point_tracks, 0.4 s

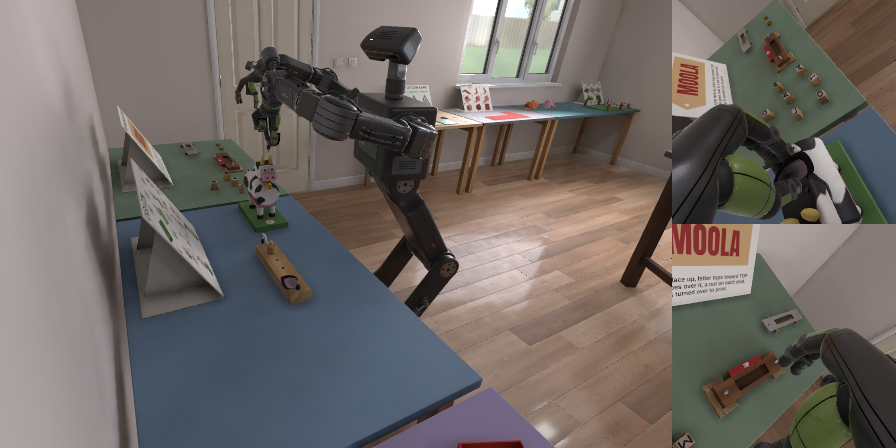R -374 -511 1643, -13 86 50, -83 -37 41, 76, tips 15 1 124, 24 92 125, 6 92 125, -10 41 66, -22 39 60. L -212 -277 1286, -3 88 47, 49 42 -77, 3, tips 15 -38 124, 23 -57 125, 7 -55 126, -11 -43 56, -22 -42 51. Base. Camera 650, 6 -89 -46
0: (246.9, 72.2, 1.583)
1: (254.9, 104.8, 1.623)
2: (238.1, 99.4, 1.663)
3: (0.015, 0.001, 0.124)
4: (0.024, 0.092, 0.125)
5: (0.006, 0.092, 0.125)
6: (-0.010, 0.041, 0.066)
7: (-0.022, 0.039, 0.060)
10: (268.9, 101.9, 1.229)
11: (272.0, 140.1, 1.277)
12: (269.5, 138.4, 1.294)
13: (0.015, -0.038, 0.124)
14: (0.023, -0.057, 0.125)
15: (0.007, -0.055, 0.126)
16: (-0.011, -0.043, 0.056)
17: (-0.022, -0.042, 0.051)
base: (0.000, 0.000, 0.000)

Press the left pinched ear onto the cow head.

0: (246.9, 72.1, 1.581)
1: (254.9, 104.7, 1.621)
2: (238.0, 99.3, 1.661)
6: (-0.010, 0.041, 0.065)
7: (-0.021, 0.039, 0.060)
10: (269.1, 109.6, 1.241)
11: (271.9, 147.1, 1.290)
12: (269.7, 145.4, 1.305)
13: (0.018, -0.059, 0.115)
14: (0.022, -0.048, 0.121)
15: (0.006, -0.044, 0.120)
16: (-0.011, -0.044, 0.055)
